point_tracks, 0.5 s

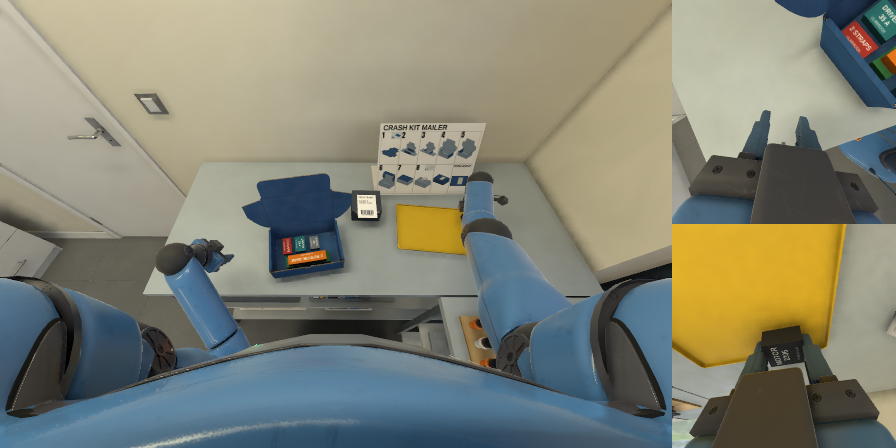R 551 -20 929, 31 53 79, 12 -84 52, 49. L -370 97 738, 0 7 100, 77 64 -5, 38. Base. Head 0 58. Camera 808, 0 -53 -85
0: (473.0, 200.5, 0.835)
1: (469.6, 225.3, 0.911)
2: (466.3, 211.4, 0.947)
10: (201.3, 255.0, 0.619)
11: (229.4, 258.3, 0.737)
12: (216.2, 246.8, 0.740)
base: (0.000, 0.000, 0.000)
head: (0.000, 1.013)

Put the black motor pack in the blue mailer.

0: (470.4, 197.5, 0.781)
1: (465.9, 222.8, 0.862)
2: (462.9, 208.8, 0.894)
10: (201.2, 255.1, 0.618)
11: (229.3, 258.3, 0.737)
12: (216.2, 246.9, 0.739)
